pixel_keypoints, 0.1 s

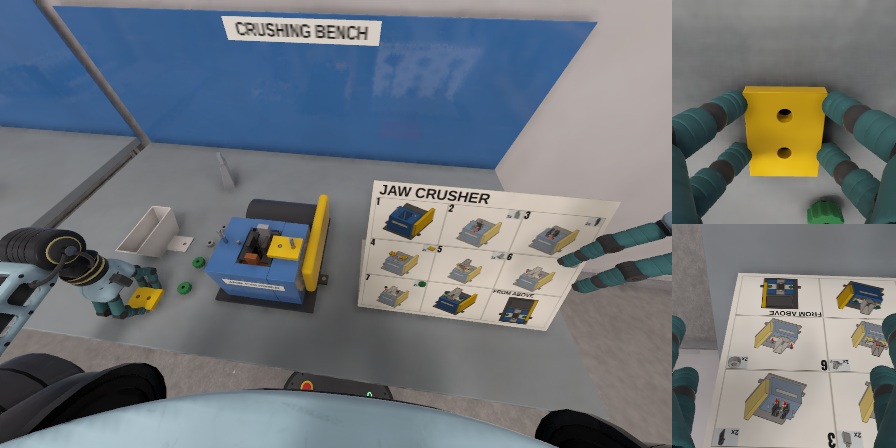R 387 68 294, 0 61 79, -100 -7 5, 112, tips 19 -66 131, 19 66 131, -19 66 131, -19 -66 131. L -465 173 534, 0 60 80, 13 -79 60, 42, tips 18 30 130, 19 -29 131, -19 -29 130, -19 29 131. Camera 546, 0 -61 -79

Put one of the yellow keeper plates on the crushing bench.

R895491500845582500739570500t500500500i500500500m500500500r500500500 L265576505313593496300622513t500488498i500521494m500520494r500478494
